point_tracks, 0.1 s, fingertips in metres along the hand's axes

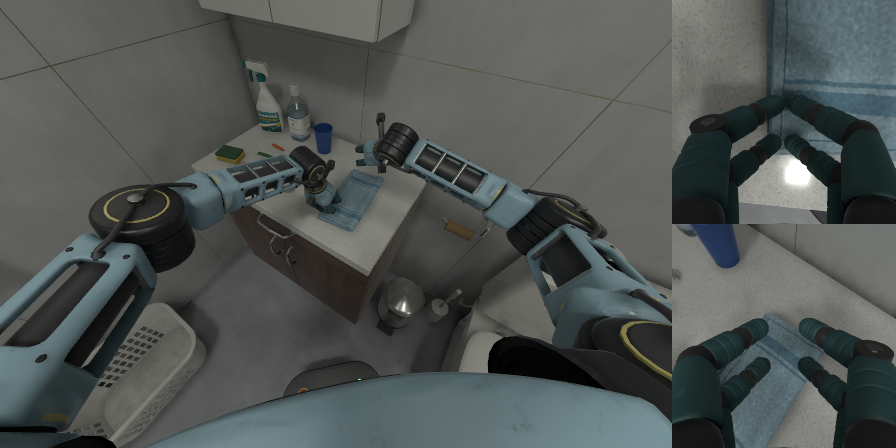R 107 -205 679, -9 -19 98, 99 -10 7, 23, tips 19 -19 131, 19 19 131, -19 20 131, -19 -20 131. L -30 -59 707, 16 32 93, 89 37 -28, 2, tips 19 11 130, 19 -8 129, -19 -10 129, -19 8 129. Camera 1430, 0 -60 -80
0: (381.6, 150.5, 0.562)
1: (363.2, 155.9, 0.678)
2: (377.0, 154.9, 0.681)
3 thumb: (0.019, -0.019, 0.131)
4 index: (0.019, 0.019, 0.131)
5 middle: (-0.019, 0.020, 0.131)
6 ring: (-0.019, -0.020, 0.131)
10: (316.5, 186.3, 0.595)
11: (328.5, 205.5, 0.704)
12: (322.4, 203.1, 0.710)
13 thumb: (0.019, 0.011, 0.130)
14 index: (0.019, -0.008, 0.129)
15 middle: (-0.019, -0.010, 0.129)
16 ring: (-0.019, 0.008, 0.129)

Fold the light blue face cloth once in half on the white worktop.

0: (381.6, 150.6, 0.562)
1: (363.2, 156.0, 0.678)
2: (377.1, 154.9, 0.681)
4 index: (0.019, 0.020, 0.131)
10: (316.3, 188.9, 0.602)
11: (329.2, 207.8, 0.710)
12: (321.2, 204.6, 0.718)
13 thumb: (0.019, 0.012, 0.131)
14 index: (0.019, -0.013, 0.131)
15 middle: (-0.019, -0.013, 0.131)
16 ring: (-0.019, 0.012, 0.131)
